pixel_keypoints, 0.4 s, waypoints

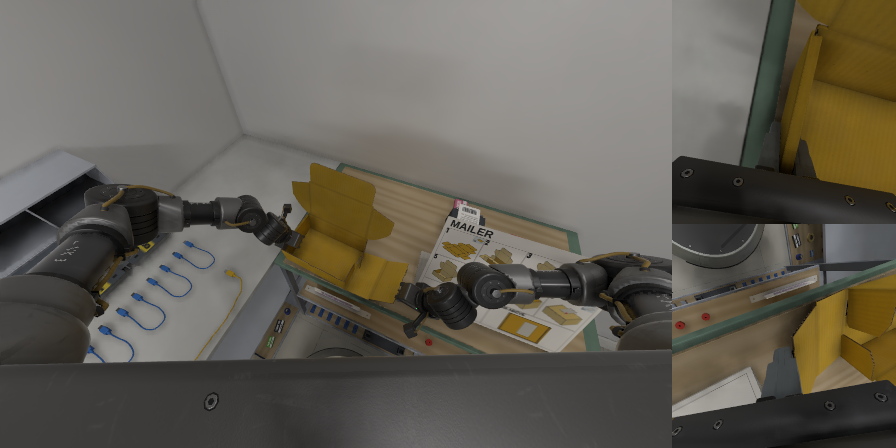R 192 222 673, -26 24 94, -84 -53 -10, 0. L -147 57 835, 20 21 96, 89 37 -27, 10. Base. Head -1 54. Camera 755, 0 -58 -81

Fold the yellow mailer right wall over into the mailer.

R585605482563604485558599485 L447514505462524506459521502 B500500499
